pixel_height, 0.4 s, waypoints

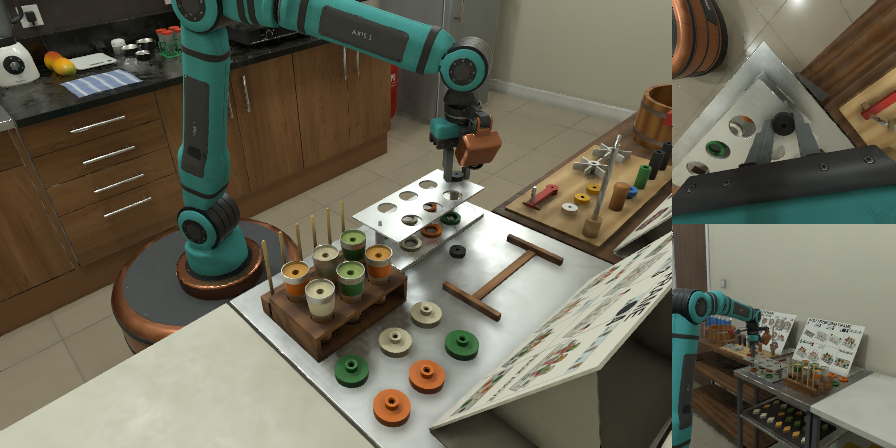R 225 482 870, 1 100 -1, 98 0 20, 29. Camera 570, -3 56 83, 100 5 0

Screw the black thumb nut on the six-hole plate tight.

R455173088501617500471
